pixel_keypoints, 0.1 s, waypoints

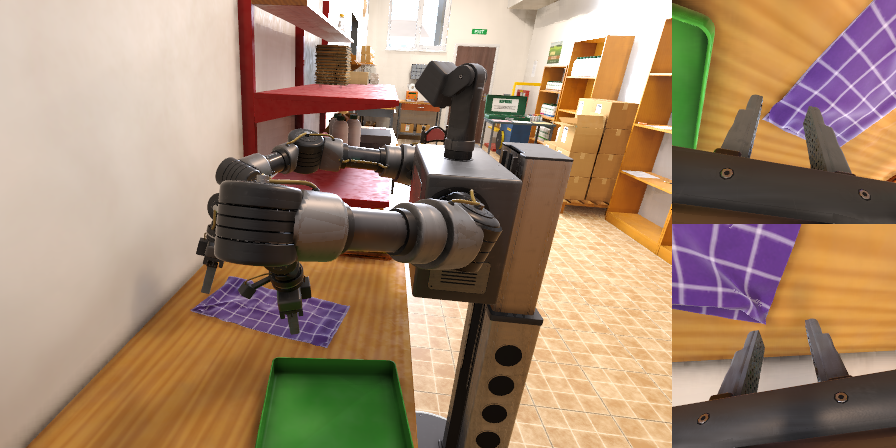R -326 152 1016, -31 93 21, 20 28 -94, 40. L -94 215 896, 4 80 60, -16 -59 79, 40. Base. Camera 1414, 4 -93 -36

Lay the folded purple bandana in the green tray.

R392511514382569511382584514 L443575498446619496452648498 B500500500
